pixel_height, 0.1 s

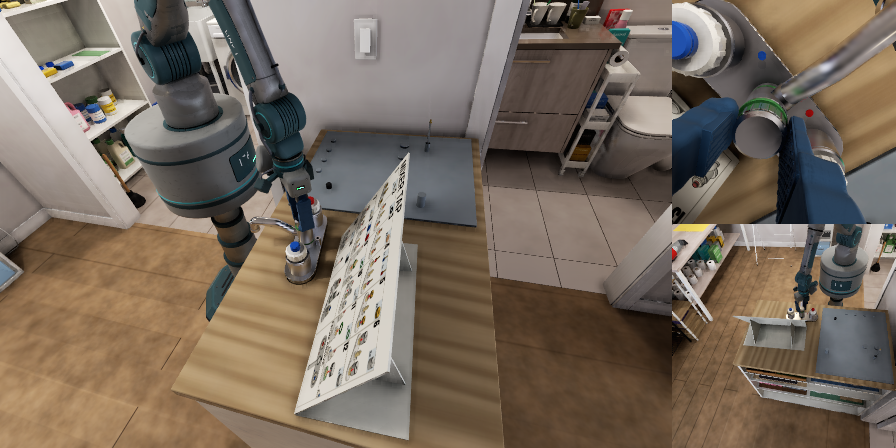R -127 519 565, 0 100 0, -42 0 91, 35. Base. Camera 615, -6 70 71, 100 8 0

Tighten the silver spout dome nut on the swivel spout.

R300213096501519499487 B500500500
